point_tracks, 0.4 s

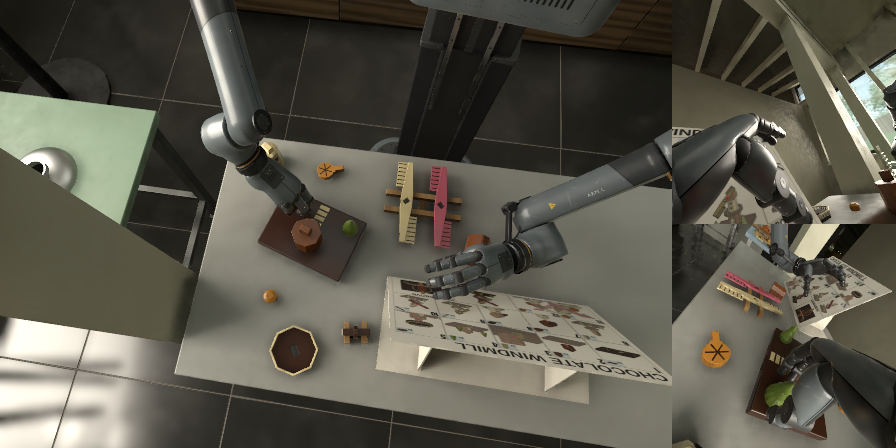R -96 -55 978, 6 34 94, 80 55 -25, 46, tips 17 15 124, 26 78 125, 6 78 125, -13 40 66. L 184 82 816, -92 24 30, 29 -8 95, 96, tips 17 13 122, 29 -106 123, 6 -107 125, -18 -107 121. Base. Camera 957, -2 -31 -95
0: (281.7, 173.7, 0.865)
1: (279.3, 189.8, 0.986)
2: (302.7, 206.2, 0.970)
3: (0.017, 0.015, 0.124)
4: (0.026, 0.078, 0.125)
5: (0.006, 0.078, 0.125)
6: (-0.013, 0.040, 0.066)
10: (503.9, 253.3, 0.779)
11: (438.1, 262.9, 0.871)
12: (433.0, 274.0, 0.761)
13: (0.017, 0.013, 0.122)
14: (0.029, -0.106, 0.123)
15: (0.006, -0.107, 0.125)
16: (-0.018, -0.107, 0.121)
base: (0.000, 0.000, 0.000)

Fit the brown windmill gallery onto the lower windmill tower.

0: (278.3, 164.6, 0.829)
1: (276.2, 182.4, 0.950)
2: (300.6, 199.4, 0.934)
6: (-0.013, 0.040, 0.067)
